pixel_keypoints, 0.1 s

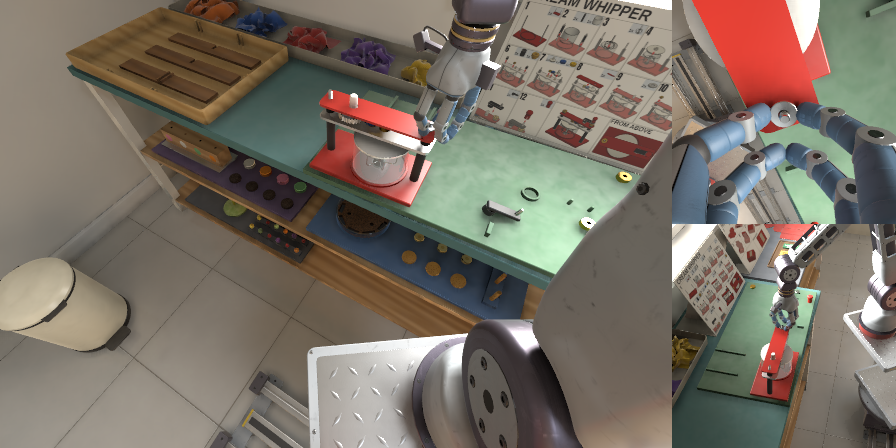R 184 -170 543, 0 55 83, 75 -55 37, 18, tips 19 -16 147, 18 17 147, -18 8 146, -18 -6 147. Head -5 56. Camera 534, 0 -55 -83

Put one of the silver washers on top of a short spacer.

R626250485594360486609345490t500499500i500502500m500502500r500498500
